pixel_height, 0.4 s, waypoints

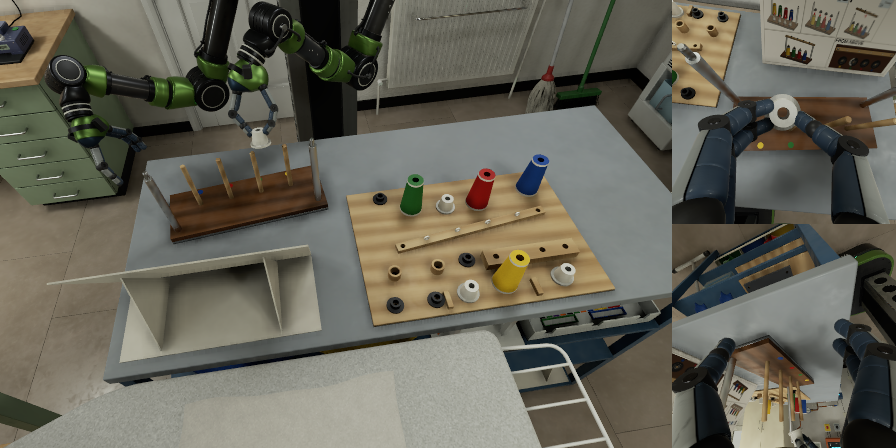R -569 718 757, 41 91 -6, 12 0 99, 110, tips 0 -65 146, 12 62 147, -12 63 147. L -203 599 729, 12 74 -66, -98 1 -17, 20, tips 0 18 144, 12 -19 146, -12 -18 146. Base. Camera 813, -3 80 60, 100 4 0

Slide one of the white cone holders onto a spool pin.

R127161096500500500501t500500500i500500500m500500500 L201141211500501501485t500496499i500506498m500502499 B500500500
